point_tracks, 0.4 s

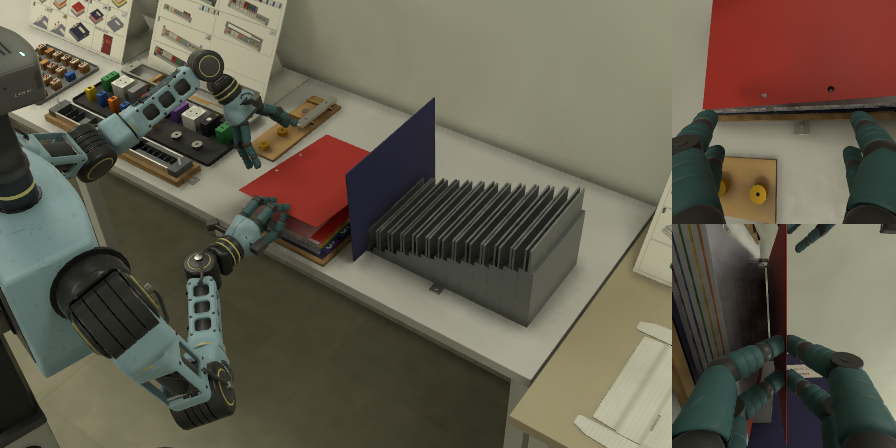R -118 -33 1733, 61 -58 54, -8 -73 -68, 0, tips 18 -5 129, 19 6 130, -19 5 131, -19 -5 130. L -145 -180 1876, 58 69 43, -58 72 -38, 112, tips 19 66 131, 19 -66 131, -19 -66 131, -19 66 131. Base. Camera 1211, -7 -74 -67
0: (237.4, 241.3, 1.668)
1: (277.9, 210.3, 1.739)
2: (276.7, 203.1, 1.726)
3: (0.018, -0.005, 0.129)
4: (0.019, 0.006, 0.130)
5: (-0.019, 0.005, 0.131)
6: (-0.019, -0.005, 0.130)
10: (234.9, 100.4, 1.824)
11: (251.0, 162.1, 1.851)
12: (287.3, 121.0, 1.900)
13: (0.019, 0.066, 0.131)
14: (0.019, -0.066, 0.131)
15: (-0.019, -0.066, 0.131)
16: (-0.019, 0.066, 0.131)
base: (0.000, 0.000, 0.000)

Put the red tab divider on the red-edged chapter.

0: (237.7, 243.3, 1.671)
1: (278.3, 216.0, 1.749)
2: (277.6, 208.4, 1.736)
3: (0.018, 0.017, 0.115)
4: (0.019, -0.030, 0.102)
5: (-0.019, -0.030, 0.102)
6: (-0.019, 0.029, 0.102)
